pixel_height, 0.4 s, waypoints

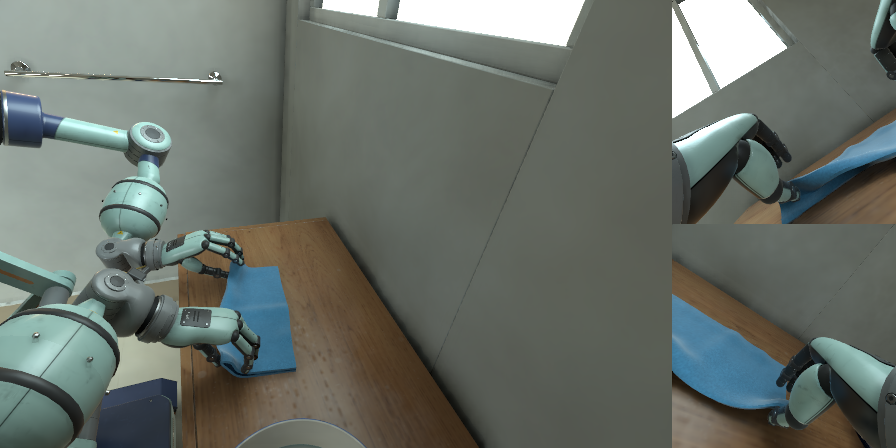R -116 509 364, 26 96 6, 94 -26 21, 33, tips 14 22 126, 22 68 128, 3 70 128, -14 66 125. L -172 498 575, 79 58 18, -57 81 -13, 33, tips 14 -22 127, 22 -70 128, 4 -70 128, -14 -65 125. Camera 548, 6 53 84, 99 -11 0

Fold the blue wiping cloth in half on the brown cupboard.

R225355039500500500547t500478498i500526498m501524498r502529496 L226265051498500509547t500523498i499476497m500477498r501471497
